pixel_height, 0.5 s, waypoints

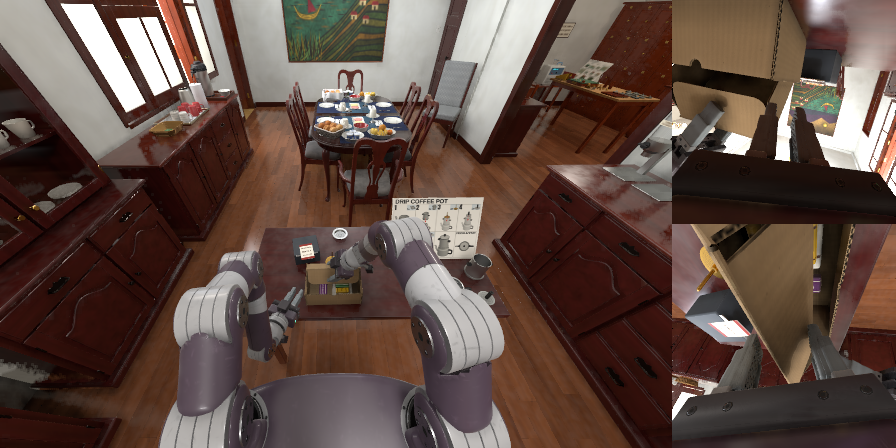R -18 731 497, -48 84 25, 2 29 -96, 55. L -145 765 426, 31 25 92, -95 -3 32, 19. Base. Camera 891, 0 69 72, 100 0 0

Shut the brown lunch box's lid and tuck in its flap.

R330280123533499500504 L292290112509515538506
